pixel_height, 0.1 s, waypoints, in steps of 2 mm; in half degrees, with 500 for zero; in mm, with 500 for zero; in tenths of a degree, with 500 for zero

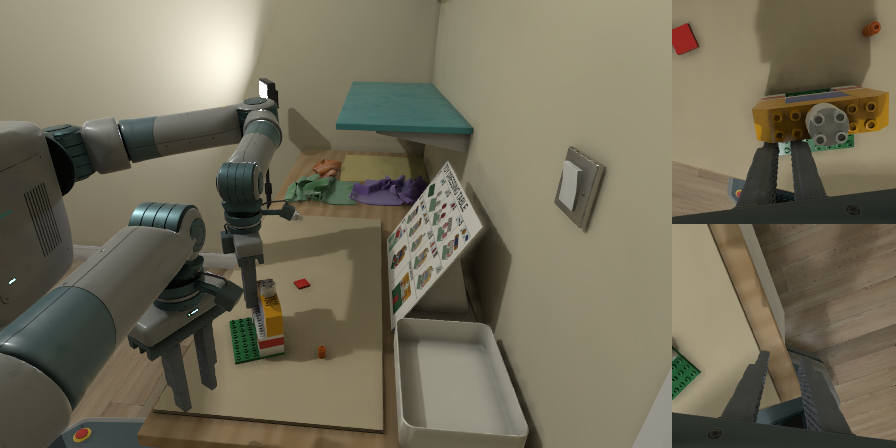R -197 486 441, 0 100 0, -55 0 -83, 36. L -170 521 712, 0 100 1, 33 1 -94, 14. Base. Camera 1384, 1 44 90, 100 -2 0

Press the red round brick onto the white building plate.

R195389449 L250299430499499500486 B500499500
